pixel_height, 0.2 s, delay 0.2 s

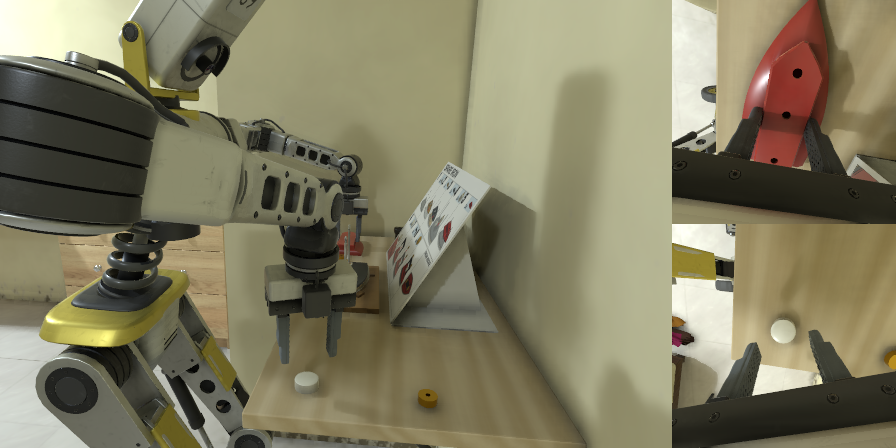R -32 302 499, -3 99 10, 96 0 28, 55. L 41 330 1155, 0 100 0, 99 0 -12, 47. Base. Camera 363, 0 24 97, 100 -2 0

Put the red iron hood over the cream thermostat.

R307348061 L347221083500540500490 B500500500
